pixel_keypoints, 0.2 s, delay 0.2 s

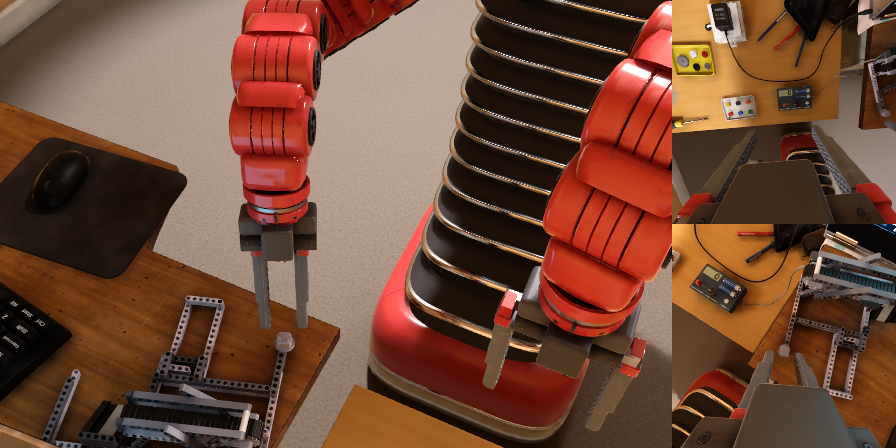R -60 106 875, 1 88 48, -100 2 -1, 30. L 180 147 662, 0 66 75, -90 -33 29, 80. Camera 1531, 0 -66 -75

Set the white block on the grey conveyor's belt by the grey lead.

R443527514469660512426662512 L737633500
